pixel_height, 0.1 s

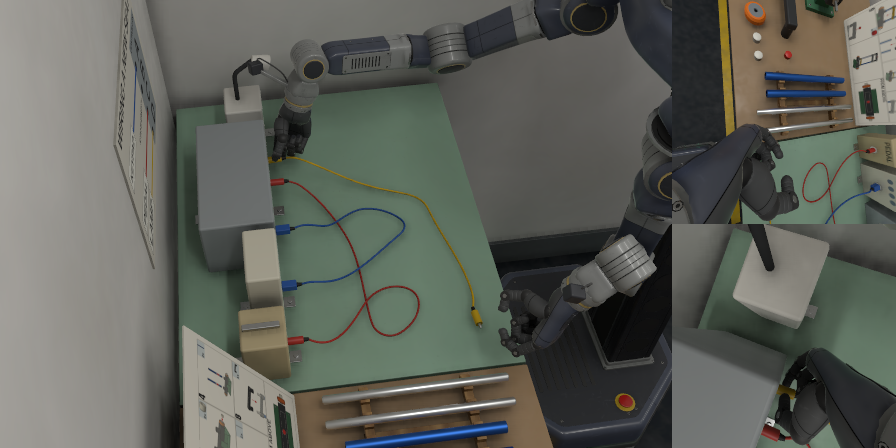R -155 1256 1204, -29 59 -75, -7 77 63, 1, tips 15 35 106, 18 58 108, 6 45 62, -10 43 56, -22 42 51. L 248 1170 757, -79 42 45, -3 -76 64, 15, tips 17 -26 106, 17 -68 108, 7 -44 74, -10 -40 66, -21 -39 59. Base. Camera 1306, -1 77 64, 100 2 0

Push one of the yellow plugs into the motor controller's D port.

R273162052500500500503t500497500i500503500m500500500r500500500l501499501 L497318136500500500501i500500500m500500500r500501499l501500500
